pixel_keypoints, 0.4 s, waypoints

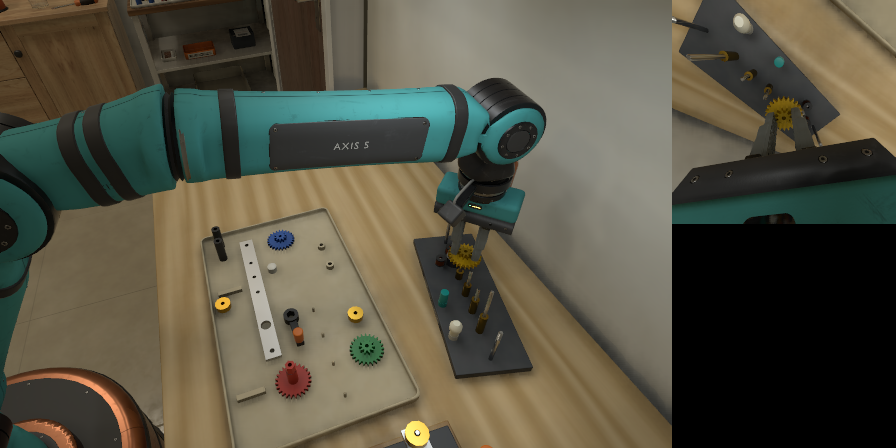R 205 39 672, 4 73 68, -88 -30 36, 22. Camera 1381, -4 -73 -69

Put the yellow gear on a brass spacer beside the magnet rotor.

R642453511634544516622537504
